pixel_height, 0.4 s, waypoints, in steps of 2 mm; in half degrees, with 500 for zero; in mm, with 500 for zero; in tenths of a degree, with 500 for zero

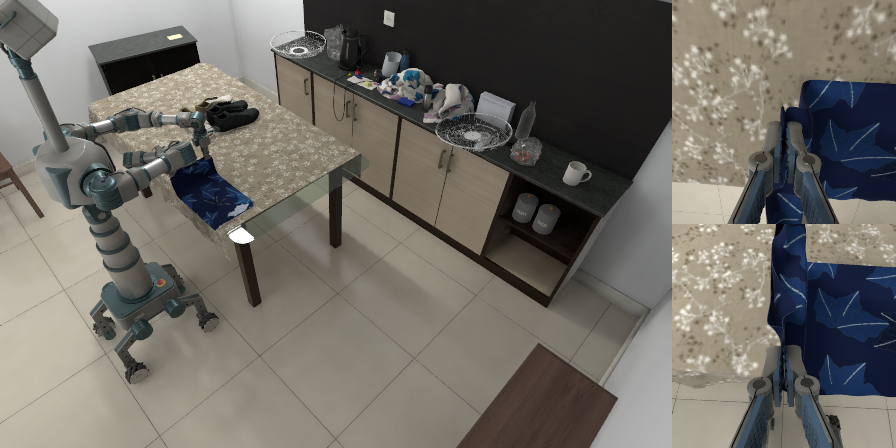R -808 1355 1693, 51 70 50, 75 -7 -66, 2. L -667 1362 1835, -2 100 5, 70 5 -72, 2. Base. Camera 2235, 0 71 70, 100 0 0

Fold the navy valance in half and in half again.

R171171441504508506499 L206155438502499500498 B500500500
